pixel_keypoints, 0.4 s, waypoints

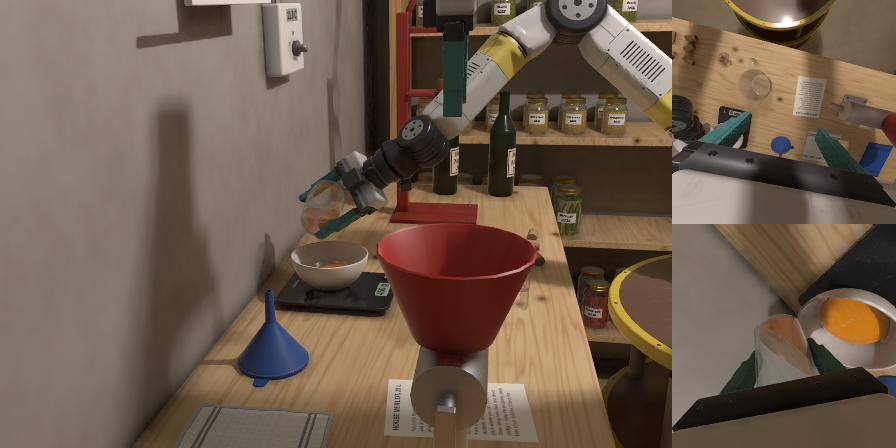R -42 -17 1328, -78 51 36, 39 85 -37, 75. L 167 -172 938, 3 95 31, -22 31 -92, 110. Camera 548, -3 -95 -31

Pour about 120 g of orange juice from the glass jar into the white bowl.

R524431500470462497487512493 L619182500
